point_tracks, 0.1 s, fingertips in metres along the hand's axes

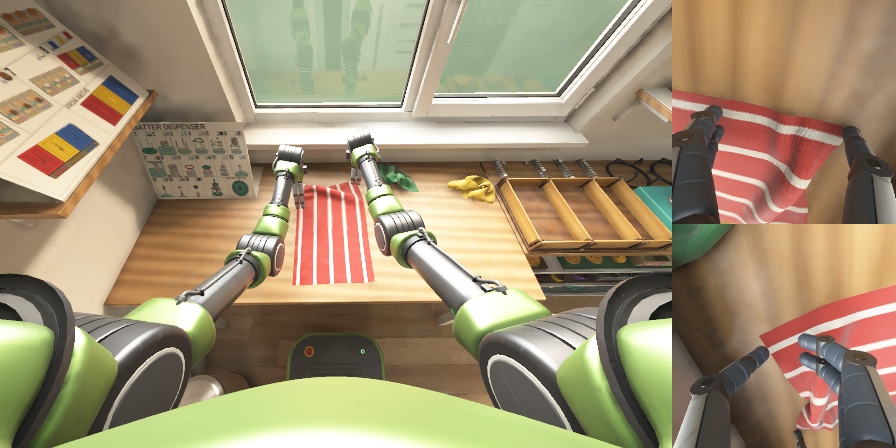R 85 -199 954, 0 55 84, -11 83 -54, 32, tips 0 -25 146, 12 24 147, -12 24 147. L -153 -132 956, 1 63 77, -10 -77 63, 126, tips 0 75 146, 12 -74 147, -12 -74 146. Base. Head 0 58. Camera 1549, 0 -53 -85
0: (357.4, 153.6, 0.854)
1: (355.4, 171.9, 0.968)
2: (354.6, 180.7, 0.940)
3 thumb: (0.000, -0.025, 0.146)
4 index: (0.012, 0.024, 0.147)
5 middle: (-0.012, 0.024, 0.147)
10: (295.0, 169.1, 0.863)
11: (299.2, 181.0, 1.002)
12: (299.2, 204.4, 0.909)
13 thumb: (0.000, 0.075, 0.146)
14 index: (0.012, -0.074, 0.147)
15 middle: (-0.012, -0.074, 0.146)
base: (0.000, 0.000, 0.000)
head: (-0.001, 1.013)

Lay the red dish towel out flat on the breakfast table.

0: (357.4, 153.6, 0.854)
1: (355.4, 171.9, 0.969)
2: (354.6, 180.7, 0.940)
10: (294.3, 167.1, 0.871)
11: (298.6, 179.4, 1.010)
12: (298.5, 202.2, 0.917)
